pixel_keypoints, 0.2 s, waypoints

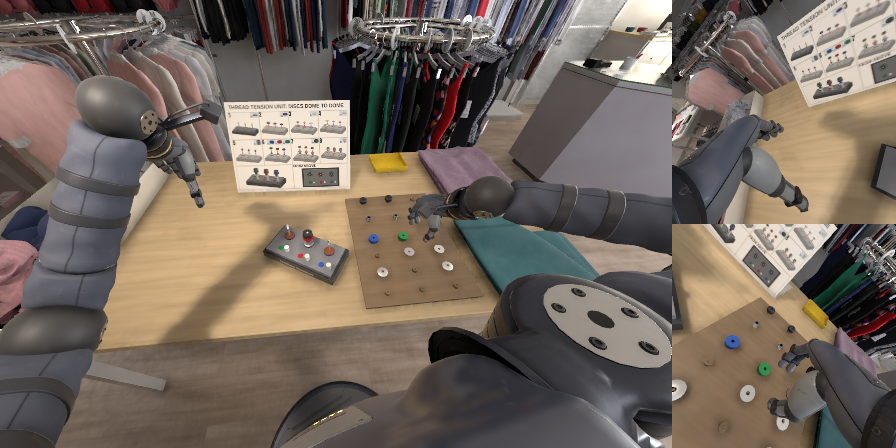R 227 12 602, 0 67 74, -24 -72 65, 49, tips 15 15 125, 24 78 125, 6 79 125, -10 40 66, -21 39 60. L -305 -83 490, 0 67 74, 47 65 -59, 96, tips 15 12 123, 21 -106 124, 4 -106 125, -13 -107 122, -28 -104 102. Base. Camera 544, 0 -67 -74

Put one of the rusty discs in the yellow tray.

R580445488574515485562484495t500497500i500503500m500503500l500500500 L330362500 B500500500
